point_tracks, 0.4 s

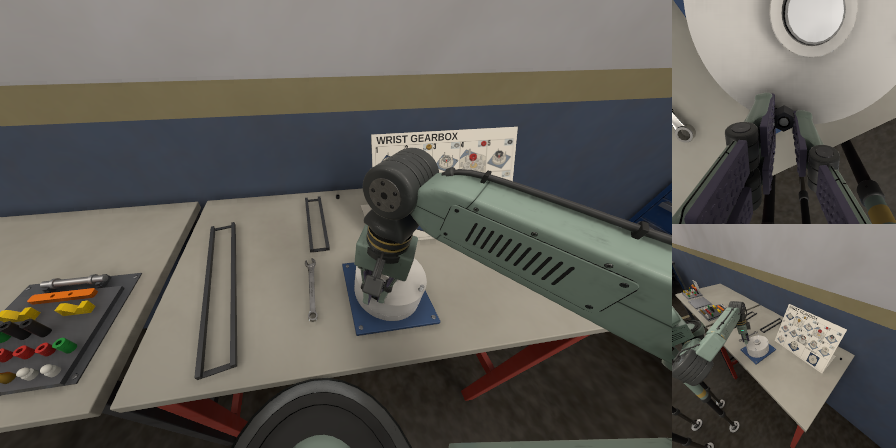R 77 132 438, 0 74 68, 92 26 -29, 12. Base. Head -8 42. Camera 488, 0 -74 -67
0: (384.1, 250.6, 0.357)
1: (367.0, 288.3, 0.443)
2: (383.2, 294.2, 0.434)
base: (0.000, 0.000, 0.000)
head: (-0.140, 0.735)

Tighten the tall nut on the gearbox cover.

0: (381.9, 248.4, 0.359)
1: (371.7, 284.9, 0.447)
2: (375.1, 294.1, 0.433)
